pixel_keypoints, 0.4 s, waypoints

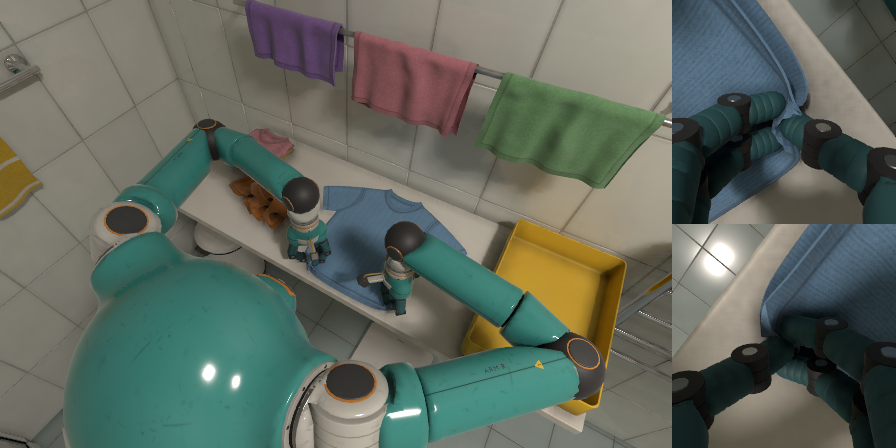R 127 175 859, 2 61 79, -22 -77 60, 0, tips 0 -3 141, 12 6 145, -12 1 143. L -62 85 934, 3 61 79, -97 20 -12, 0, tips 0 6 142, 12 -7 144, -12 -7 144. Base. Camera 1667, -2 -61 -79

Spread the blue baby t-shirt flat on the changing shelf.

R563563477t500514492i500485493m500490495 L470496480470543482478540482t500484491i500513494m500513494
